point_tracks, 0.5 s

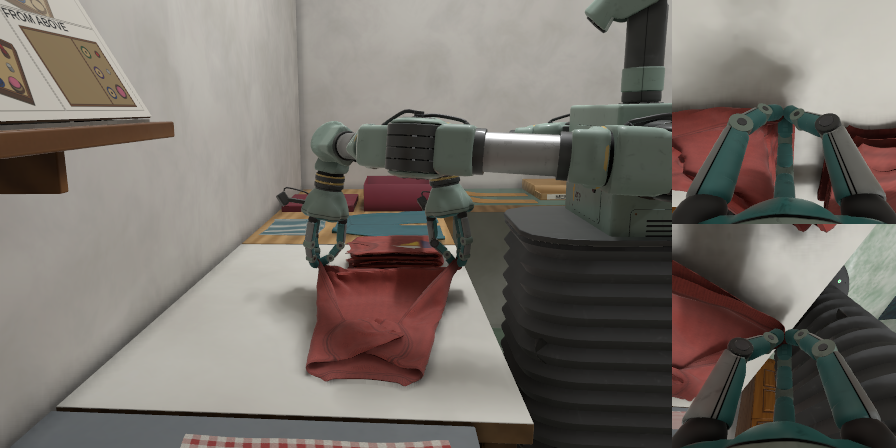R 243 69 1148, 18 98 10, 98 -17 -10, 1, tips 0 -8 148, 6 5 149, -7 5 148. L -37 74 1182, -14 97 21, -42 -25 87, 0, tips 0 8 147, 8 -5 148, -7 -2 145. Base. Camera 368, -2 -98 -20
0: (446.7, 198.5, 1.136)
1: (451.0, 258.3, 1.149)
2: (461.5, 256.6, 1.147)
3: (0.000, -0.008, 0.148)
4: (0.006, 0.005, 0.149)
5: (-0.007, 0.005, 0.148)
10: (325.4, 201.9, 1.157)
11: (315.3, 257.2, 1.191)
12: (319.2, 260.2, 1.173)
13: (0.000, 0.008, 0.147)
14: (0.008, -0.005, 0.148)
15: (-0.007, -0.002, 0.145)
base: (0.000, 0.000, 0.000)

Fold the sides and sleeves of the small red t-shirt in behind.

0: (447.7, 197.2, 1.136)
1: (444.3, 258.4, 1.150)
2: (471.0, 253.9, 1.144)
3: (0.000, 0.018, 0.131)
4: (-0.026, -0.014, 0.122)
5: (0.024, -0.013, 0.123)
10: (324.8, 200.2, 1.157)
11: (312.1, 253.7, 1.201)
12: (320.7, 260.3, 1.162)
13: (0.000, -0.017, 0.131)
14: (-0.021, 0.012, 0.124)
15: (0.017, 0.010, 0.126)
